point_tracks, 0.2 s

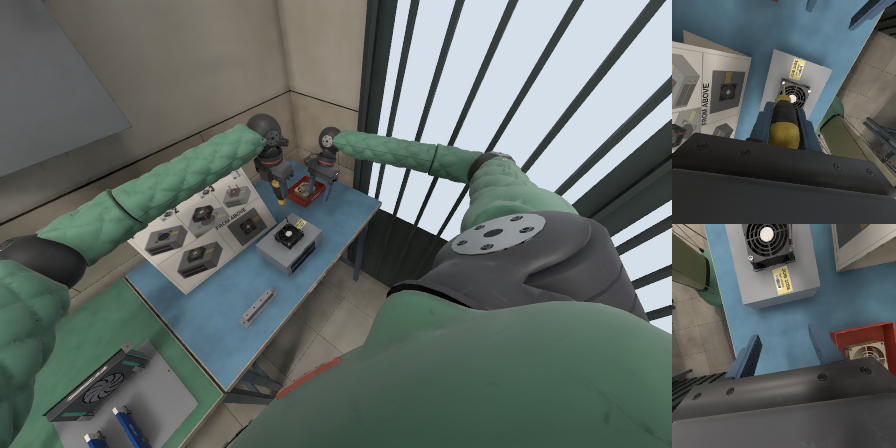R -71 -117 879, -26 84 48, -81 -46 36, 66. L -185 -107 741, 1 63 78, 86 40 -33, 29. Base. Head -38 50. Camera 769, 0 -64 -77
0: (324.2, 163.7, 0.821)
1: (325.8, 197.8, 0.863)
2: (308.6, 188.8, 0.894)
10: (271.0, 160.0, 0.648)
11: (285.0, 193.4, 0.733)
12: (273.6, 188.2, 0.749)
base: (0.000, 0.000, 0.000)
head: (-0.664, 0.871)

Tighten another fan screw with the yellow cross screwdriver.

0: (324.2, 163.8, 0.821)
1: (325.7, 197.9, 0.863)
2: (308.6, 188.9, 0.894)
10: (271.4, 160.0, 0.649)
11: (282.4, 190.8, 0.742)
12: (276.5, 190.5, 0.743)
